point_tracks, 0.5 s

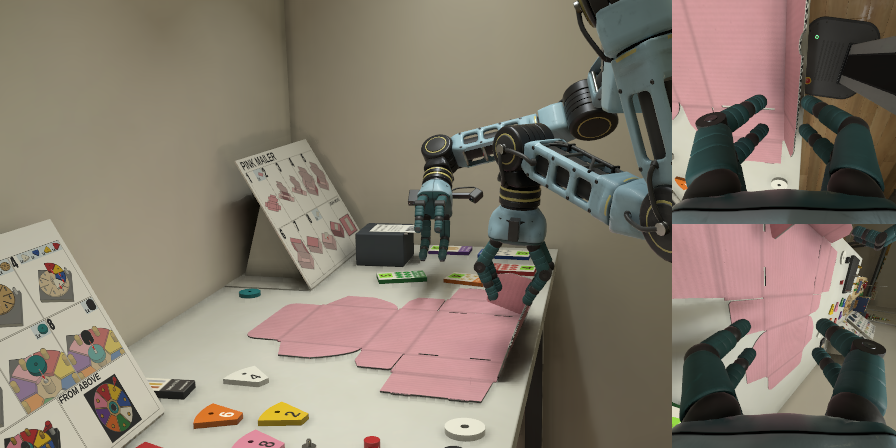R 178 31 1565, -16 77 -62, -18 -64 -75, 67, tips 19 -42 131, 19 41 131, -19 41 131, -19 -42 131. L 268 100 1262, -1 96 29, 94 11 -32, 35, tips 18 25 131, 19 -26 131, -19 -26 131, -19 26 131. Base. Camera 1263, -4 -98 -20
0: (435.2, 191.8, 1.639)
1: (431.8, 253.6, 1.598)
2: (427.4, 224.7, 1.532)
3: (0.019, -0.042, 0.131)
4: (0.019, 0.041, 0.131)
5: (-0.019, 0.041, 0.131)
6: (-0.019, -0.042, 0.131)
10: (517.5, 213.0, 1.227)
11: (529.7, 291.3, 1.254)
12: (493.4, 286.5, 1.271)
13: (0.018, 0.025, 0.131)
14: (0.019, -0.026, 0.131)
15: (-0.019, -0.026, 0.131)
16: (-0.019, 0.026, 0.131)
base: (0.000, 0.000, 0.000)

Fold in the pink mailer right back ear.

0: (433.7, 194.0, 1.647)
1: (430.4, 255.2, 1.603)
2: (426.4, 224.7, 1.538)
3: (0.019, -0.043, 0.131)
4: (0.019, 0.042, 0.131)
5: (-0.019, 0.043, 0.131)
6: (-0.019, -0.043, 0.131)
10: (526.7, 243.6, 1.249)
11: (529.8, 321.0, 1.270)
12: (506.4, 317.1, 1.282)
13: (0.018, 0.016, 0.131)
14: (0.019, -0.017, 0.131)
15: (-0.019, -0.016, 0.131)
16: (-0.019, 0.016, 0.131)
